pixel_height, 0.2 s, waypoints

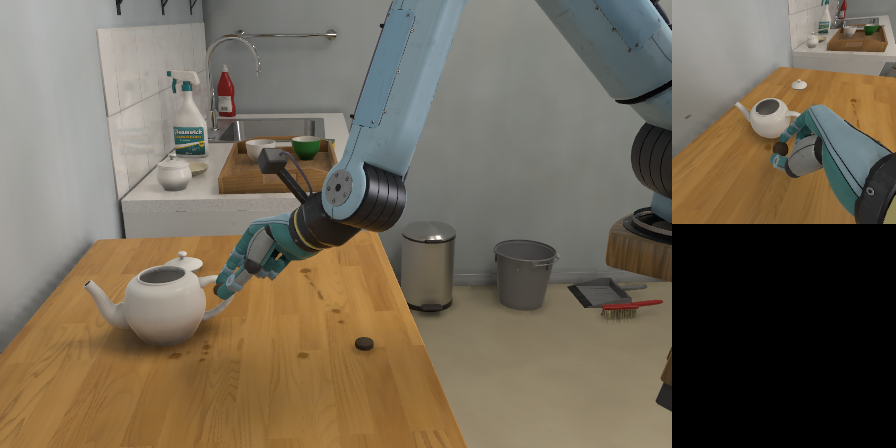R -146 332 755, -67 73 -16, -25 -2 97, 11, tips 16 28 125, 15 64 126, 7 44 67, -10 41 60, -22 41 54. Camera 455, 0 32 95, 100 1 0

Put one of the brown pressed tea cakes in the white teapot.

R200250153500503501489t500506499i501494499m500500500r500500500l501500500
